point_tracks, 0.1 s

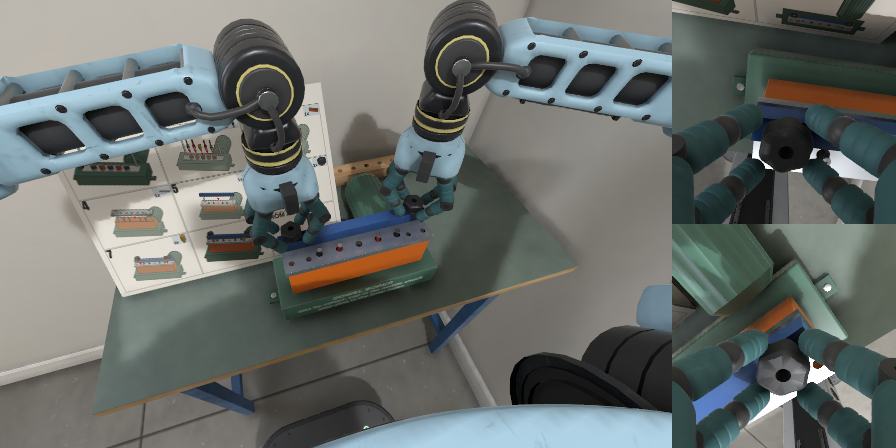R 122 -33 449, 1 62 79, 94 26 -21, 16, tips 18 -17 130, 19 16 130, -19 16 130, -19 -17 130. L -66 10 415, 0 61 79, 91 -32 25, 23, tips 19 19 131, 19 -20 131, -19 -19 131, -19 20 131. Base. Head -17 52. Camera 1295, 0 -61 -79
0: (432.5, 136.8, 0.355)
1: (401.1, 199.3, 0.453)
2: (424.3, 205.1, 0.445)
3: (0.018, -0.017, 0.130)
4: (0.019, 0.016, 0.130)
5: (-0.019, 0.016, 0.130)
6: (-0.019, -0.017, 0.130)
10: (276.2, 166.3, 0.321)
11: (303.4, 225.3, 0.421)
12: (275.1, 235.0, 0.410)
13: (0.019, 0.019, 0.131)
14: (0.019, -0.020, 0.131)
15: (-0.019, -0.019, 0.131)
16: (-0.019, 0.020, 0.131)
base: (0.000, 0.000, 0.000)
head: (-0.295, 0.906)

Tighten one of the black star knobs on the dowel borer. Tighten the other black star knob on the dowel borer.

0: (432.6, 137.0, 0.356)
1: (402.6, 204.2, 0.448)
2: (421.6, 200.2, 0.453)
3: (0.018, -0.016, 0.131)
4: (0.019, 0.014, 0.131)
5: (-0.019, 0.013, 0.131)
6: (-0.019, -0.015, 0.131)
10: (276.0, 166.3, 0.322)
11: (297.0, 220.0, 0.428)
12: (281.0, 240.7, 0.405)
13: (0.018, 0.020, 0.131)
14: (0.019, -0.019, 0.131)
16: (-0.019, 0.019, 0.131)
head: (-0.293, 0.907)
